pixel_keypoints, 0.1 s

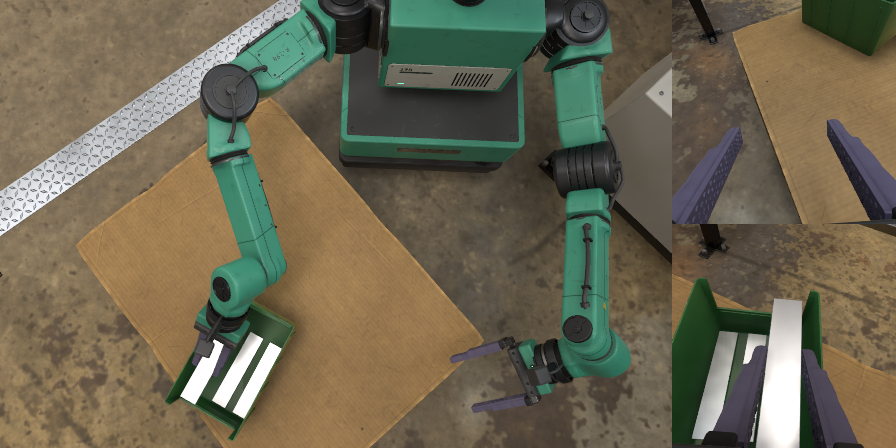R -238 260 850, -36 74 57, -88 -47 5, 31. L 239 286 829, -73 40 55, -38 -91 16, 80. Camera 1172, 0 -18 -98

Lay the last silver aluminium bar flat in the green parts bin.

R390656531381709539372701535 L694711500
